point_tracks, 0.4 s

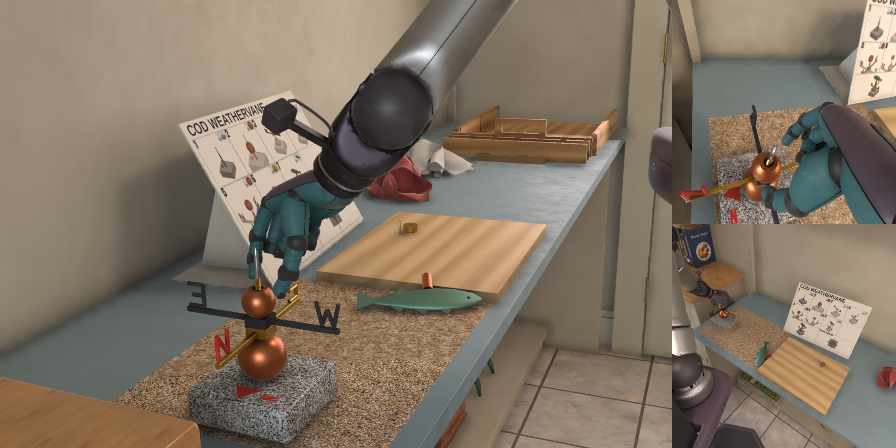R -74 57 879, -29 95 9, -49 -23 84, 33, tips 15 13 124, 15 80 125, 6 43 74, -10 41 65, -21 40 58. Base. Camera 1257, -3 -96 -28
0: (298.6, 170.5, 0.869)
1: (277.6, 282.2, 0.857)
2: (257.3, 268.6, 0.902)
3: (0.015, 0.013, 0.124)
4: (0.015, 0.080, 0.125)
5: (0.006, 0.043, 0.074)
6: (-0.010, 0.041, 0.065)
7: (-0.021, 0.040, 0.058)
base: (0.000, 0.000, 0.000)

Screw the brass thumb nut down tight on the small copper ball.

0: (339.4, 113.6, 0.942)
1: (320.9, 215.5, 0.935)
2: (303.2, 207.4, 0.973)
3: (0.015, 0.020, 0.124)
4: (0.015, 0.075, 0.125)
6: (-0.010, 0.040, 0.066)
7: (-0.021, 0.039, 0.060)
